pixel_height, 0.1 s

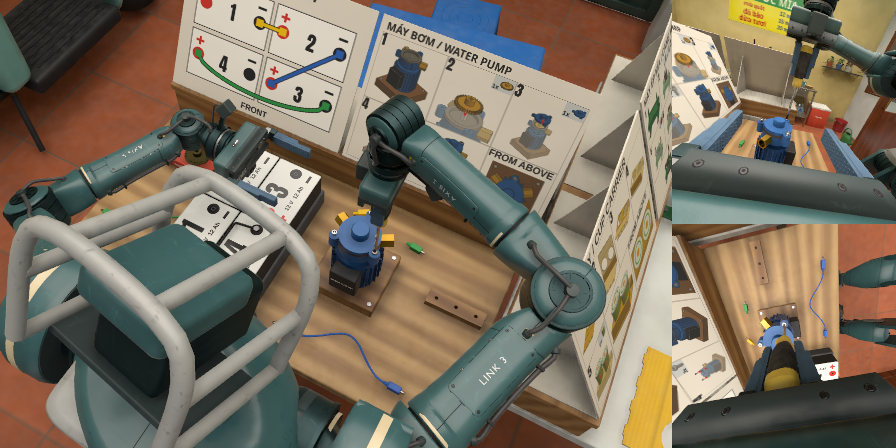R 101 852 552, 1 100 0, -43 1 -90, 29. L -56 919 666, 88 1 -47, -47 -1 -88, 110. Base. Camera 1163, 3 85 52, 100 -3 0

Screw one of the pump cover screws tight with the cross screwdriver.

R381210306500530500471 L287174243 B500500500
